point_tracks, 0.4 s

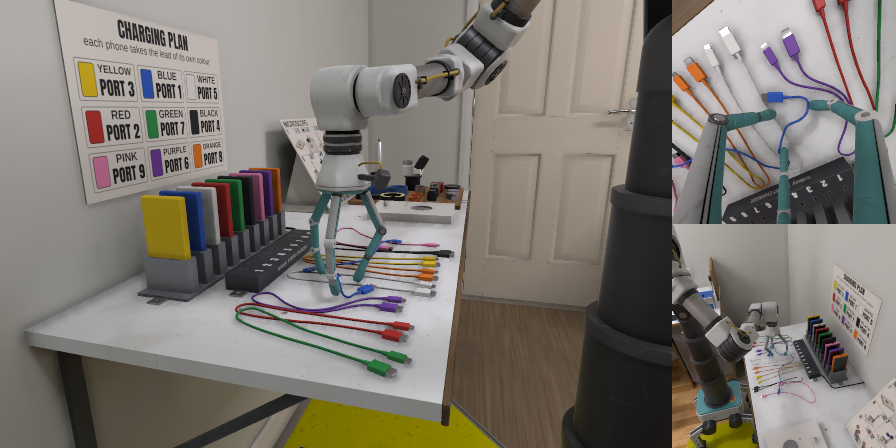R 15 87 724, 2 97 25, -98 7 -20, 72, tips 0 -20 199, 42 24 199, -50 29 199. Base. Camera 286, -2 -97 -25
0: (342.6, 204.7, 0.694)
1: (370.4, 273.0, 0.733)
2: (316.5, 278.4, 0.715)
3: (0.000, -0.020, 0.199)
4: (0.042, 0.024, 0.199)
5: (-0.050, 0.029, 0.199)
base: (0.000, 0.000, 0.000)

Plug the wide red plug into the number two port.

0: (336.7, 205.5, 0.685)
1: (365.3, 274.7, 0.724)
2: (310.4, 280.3, 0.705)
3: (0.000, -0.019, 0.199)
4: (0.042, 0.025, 0.199)
5: (-0.051, 0.029, 0.199)
